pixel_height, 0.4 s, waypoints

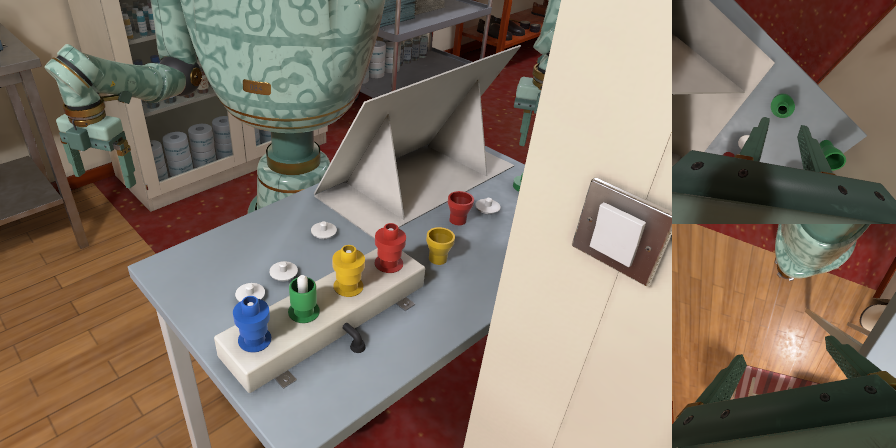R -453 591 960, 0 100 0, 94 0 -35, 110. L 401 564 1038, 0 100 0, 93 0 -38, 41. Base. Camera 675, 0 60 80, 100 1 0

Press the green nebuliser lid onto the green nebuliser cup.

R103174084 L535145100500500500500
